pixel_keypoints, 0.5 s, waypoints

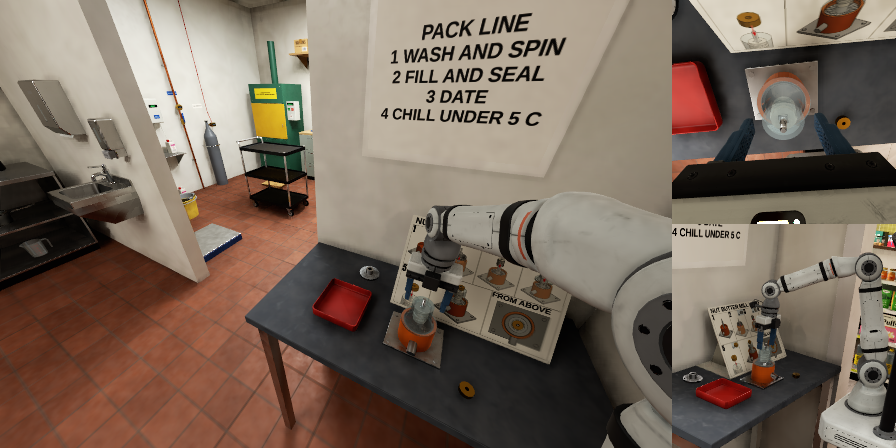R 225 192 565, 0 86 50, 88 24 -40, 74. Base. Camera 609, 0 -86 -51

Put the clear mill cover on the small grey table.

R594573526568616520601634527
